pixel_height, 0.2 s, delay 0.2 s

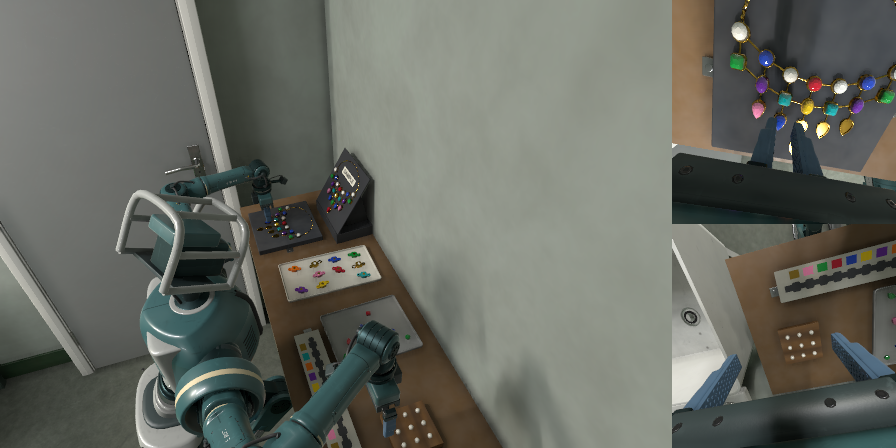R 43 888 504, 0 100 0, -31 0 95, 110. L -309 1068 1382, 1 100 0, 30 -1 -95, 19. Base. Camera 1124, -3 63 78, 100 5 0

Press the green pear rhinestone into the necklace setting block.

L273224065500491500503 B500500500
